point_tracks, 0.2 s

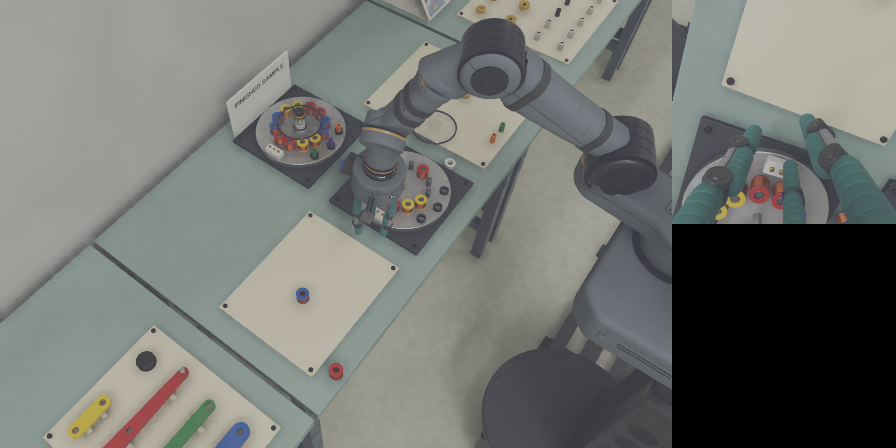R 75 -1 1312, -3 53 85, -89 37 -26, 46. Base. Camera 2035, -2 -55 -84
0: (375.3, 190.4, 1.210)
1: (384.0, 216.9, 1.321)
2: (356.9, 228.5, 1.303)
base: (0.000, 0.000, 0.000)

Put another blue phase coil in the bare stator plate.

0: (356.4, 204.8, 1.195)
1: (367.7, 231.4, 1.304)
2: (339.2, 241.7, 1.290)
